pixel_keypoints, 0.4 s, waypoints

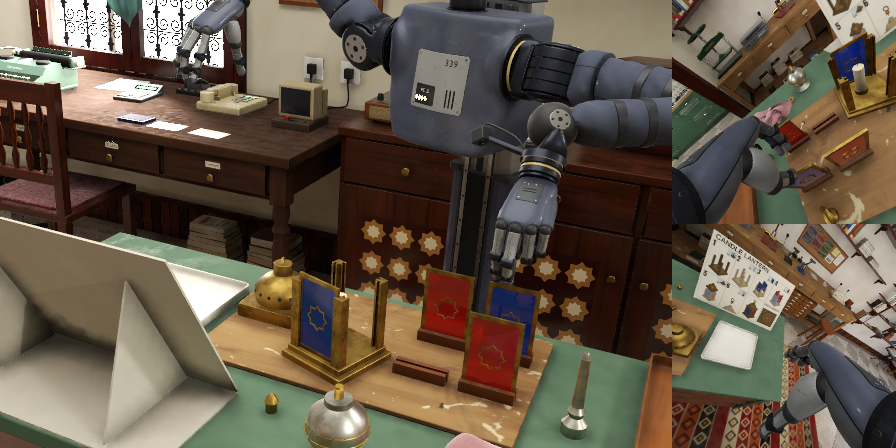R -220 -280 1434, -4 93 37, -69 24 -68, 96, tips 15 -12 123, 21 106 124, 4 106 125, -13 107 122, -28 104 102. L 251 66 1138, -5 93 36, 44 -30 85, 27, tips 14 -26 125, 23 -67 126, 6 -67 126, -10 -40 66, -22 -39 60. Base. Camera 1433, 4 -93 -37

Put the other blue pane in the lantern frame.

R380173500405268500355278500 L690454503683559505675577502t500500500i500500500m500500500r500500500l501500500 B500500500
